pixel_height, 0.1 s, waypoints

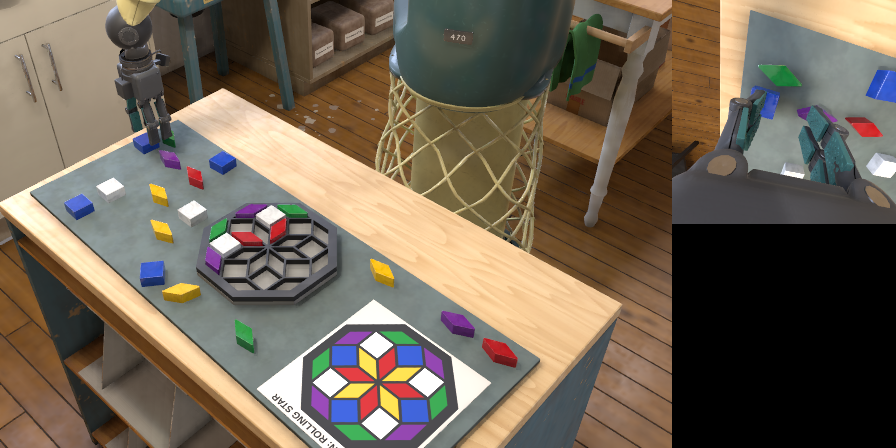R -398 911 1346, 1 100 0, 68 -1 -73, 55. Base. Camera 987, -1 66 75, 100 1 0

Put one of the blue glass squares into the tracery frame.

R144125070500495501500 B500500500
